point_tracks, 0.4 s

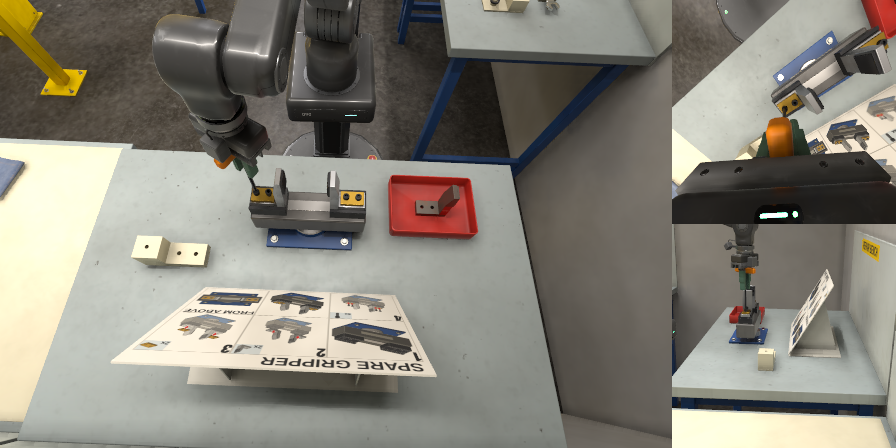R -160 -102 569, -2 39 92, 84 50 -19, 17. Camera 719, 2 -39 -92
0: (225.0, 119.3, 0.458)
1: (236.8, 160.7, 0.572)
2: (253.2, 170.5, 0.565)

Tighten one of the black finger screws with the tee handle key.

0: (226.5, 123.1, 0.467)
1: (241.0, 166.4, 0.579)
2: (251.1, 170.0, 0.576)
